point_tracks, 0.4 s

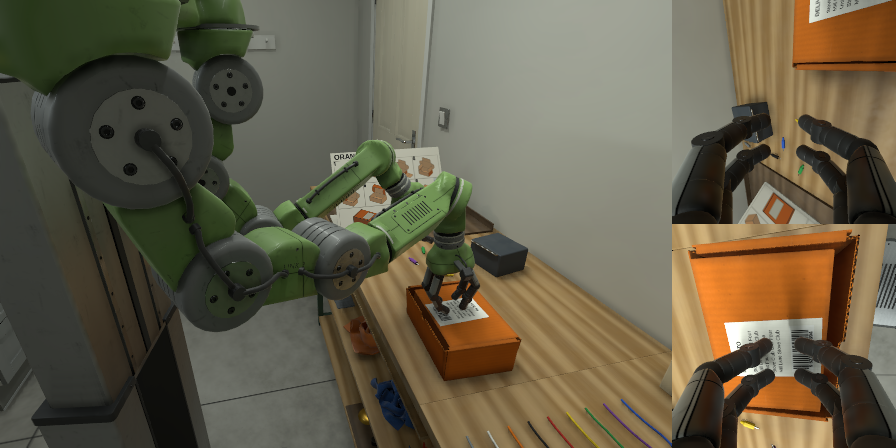R 252 170 817, 15 89 43, -97 21 -8, 21, tips 19 -19 147, 18 19 147, -18 19 147, -18 -18 147. L 248 16 943, 63 66 41, -76 63 16, 27, tips 18 22 146, 18 -22 146, -18 -22 146, -18 22 146. Base. Camera 1464, -2 -91 -42
0: (448.4, 253.7, 0.765)
1: (458.5, 298.1, 0.819)
2: (440.6, 302.3, 0.815)
3: (0.019, -0.019, 0.147)
4: (0.018, 0.019, 0.147)
5: (-0.018, 0.019, 0.147)
6: (-0.018, -0.018, 0.147)
10: (406.7, 196.8, 0.893)
11: (425.5, 235.1, 0.946)
12: (440.3, 223.3, 0.939)
13: (0.018, 0.022, 0.146)
14: (0.018, -0.022, 0.146)
15: (-0.018, -0.022, 0.146)
16: (-0.018, 0.022, 0.146)
base: (0.000, 0.000, 0.000)

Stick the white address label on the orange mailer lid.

0: (444.2, 260.3, 0.770)
1: (454.3, 304.1, 0.824)
2: (436.4, 308.3, 0.820)
5: (-0.018, 0.019, 0.146)
6: (-0.018, -0.019, 0.147)
10: (406.9, 197.0, 0.894)
11: (425.7, 235.2, 0.947)
12: (440.4, 223.6, 0.939)
13: (0.018, 0.021, 0.146)
14: (0.018, -0.021, 0.146)
15: (-0.018, -0.021, 0.146)
16: (-0.018, 0.021, 0.147)
